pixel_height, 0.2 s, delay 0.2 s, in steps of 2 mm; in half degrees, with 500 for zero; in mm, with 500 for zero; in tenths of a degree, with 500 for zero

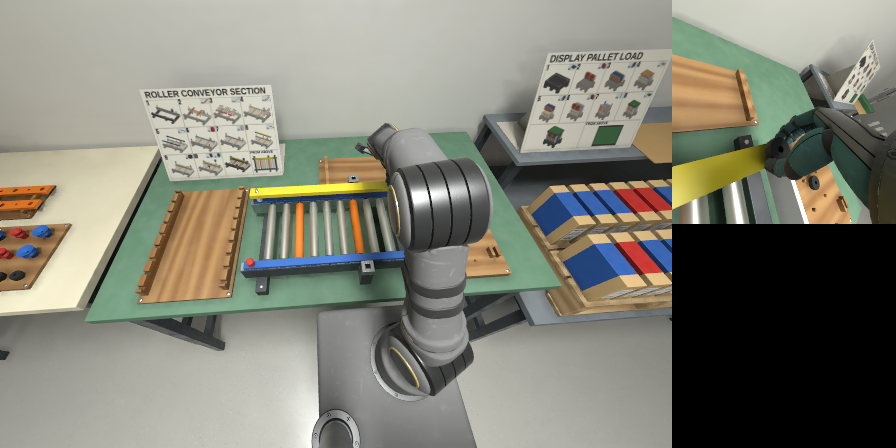R 173 526 523, -2 100 -1, 75 2 66, 26, tips 13 20 104, 20 59 105, 5 59 105. Base. Camera 1466, 0 82 57, 100 0 0

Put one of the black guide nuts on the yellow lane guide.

R393179469499622498485t503516496i498491498m500492498 B500500500
